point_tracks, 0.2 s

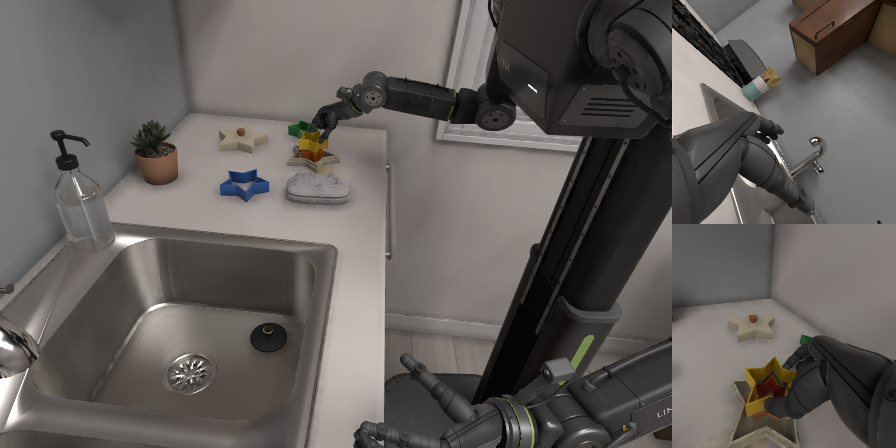R -52 -237 1175, -51 82 25, -50 -52 69, 25, tips 13 13 104, 12 65 105, 5 38 53, -9 35 47, -18 35 43. L 56 175 450, -84 -47 28, 50 -45 74, 81, tips 13 10 103, 18 -89 104, 3 -89 105, -11 -90 102, -24 -88 86. Base. Camera 1472, 5 -82 -58
0: (338.4, 94.7, 1.145)
1: (319.8, 138.1, 1.159)
2: (311.8, 131.6, 1.191)
3: (0.013, 0.013, 0.104)
4: (0.012, 0.065, 0.105)
5: (0.005, 0.038, 0.053)
6: (-0.009, 0.035, 0.047)
7: (-0.018, 0.035, 0.043)
10: (499.5, 466.6, 0.416)
11: (407.8, 360.3, 0.487)
12: (367.5, 433.0, 0.412)
13: (0.013, 0.010, 0.103)
14: (0.018, -0.089, 0.104)
15: (0.003, -0.089, 0.105)
16: (-0.011, -0.090, 0.102)
17: (-0.024, -0.088, 0.086)
base: (0.000, 0.000, 0.000)

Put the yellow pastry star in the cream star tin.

0: (339.1, 99.8, 1.151)
1: (318.3, 141.3, 1.171)
2: (313.2, 136.9, 1.192)
3: (0.014, 0.029, 0.102)
4: (0.014, 0.050, 0.102)
7: (-0.018, 0.034, 0.043)
10: (499.8, 466.7, 0.416)
11: (408.1, 360.3, 0.487)
12: (367.7, 433.0, 0.412)
